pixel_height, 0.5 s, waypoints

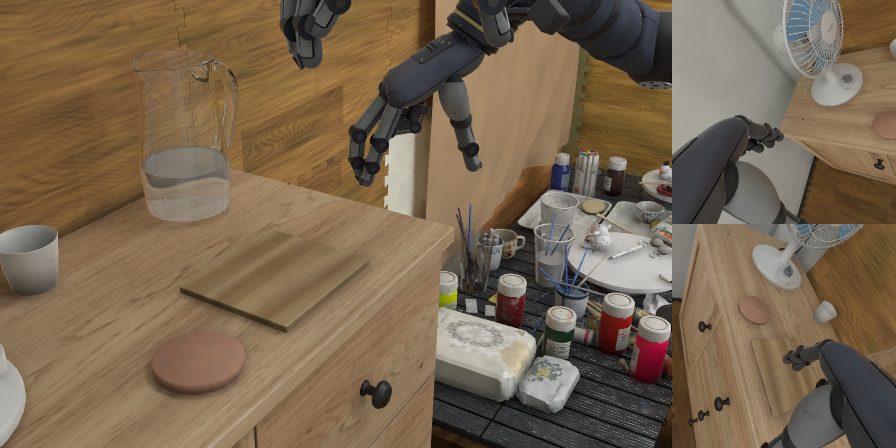R 83 317 754, 1 100 1, -98 1 -21, 96, tips 15 -12 123, 24 105 124, 6 106 125, -10 40 67, -22 39 60. L 38 107 455, 0 100 0, 98 0 21, 96, tips 15 12 123, 21 -106 124, 4 -106 125, -13 -107 122, -28 -104 102. Camera 468, -1 45 89, 100 1 0

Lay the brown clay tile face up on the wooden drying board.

R259264093499500501500t500500500i500500500m500500500r500500500l500500500 L401032361500500500500
